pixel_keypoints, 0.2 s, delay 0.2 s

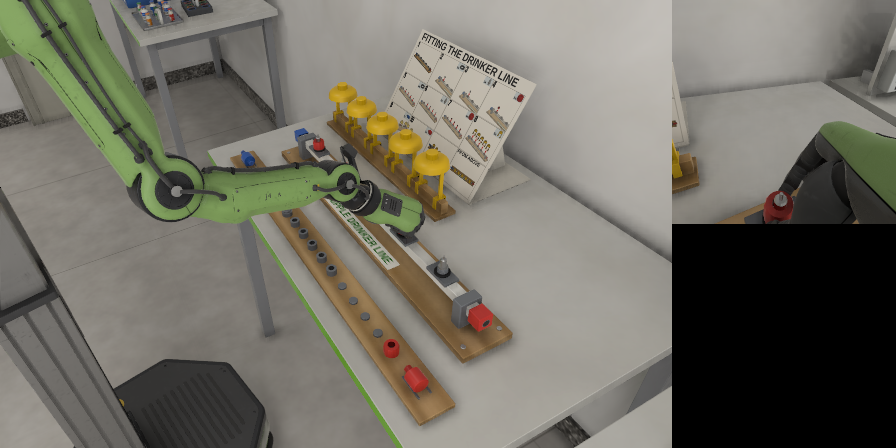R 136 4 1068, 18 40 90, 96 12 -25, 13, tips 15 27 124, 15 65 125, 7 45 62, -10 43 55. Base. Camera 786, -7 -77 -63

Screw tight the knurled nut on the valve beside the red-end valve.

R563462500557499501576503499t501496500i500506500m500499502r500499502 B500500500
